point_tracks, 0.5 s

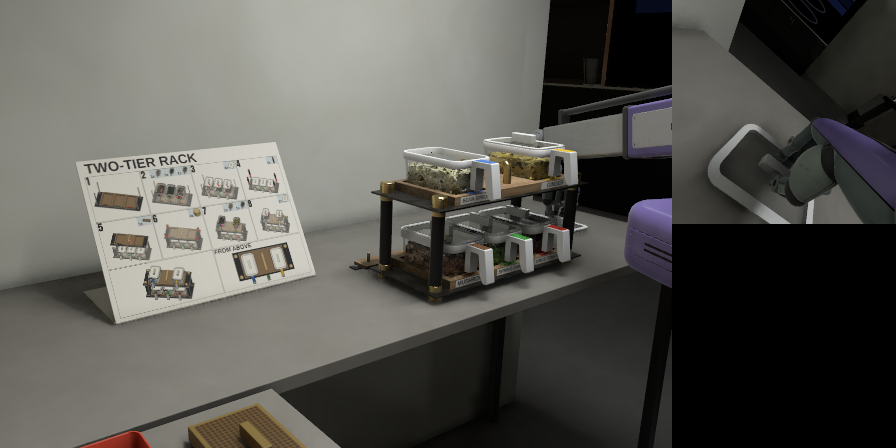R 588 -21 1744, 0 96 27, 83 -15 54, 11, tips 15 33 123, 24 60 122, 7 60 124, -8 31 78, -18 32 70. Base. Camera 1274, 0 -96 -27
0: (557.9, 171.2, 1.712)
1: (550.1, 216.1, 1.736)
2: (557.7, 214.4, 1.753)
3: (0.015, 0.033, 0.123)
4: (0.024, 0.060, 0.122)
5: (0.007, 0.060, 0.124)
6: (-0.008, 0.031, 0.078)
7: (-0.018, 0.032, 0.070)
base: (0.000, 0.000, 0.000)

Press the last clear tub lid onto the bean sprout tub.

0: (557.8, 171.3, 1.712)
1: (551.4, 215.9, 1.739)
2: (556.2, 214.8, 1.750)
3: (0.017, 0.057, 0.113)
4: (0.022, 0.052, 0.120)
5: (0.006, 0.047, 0.118)
6: (-0.008, 0.030, 0.074)
7: (-0.016, 0.031, 0.066)
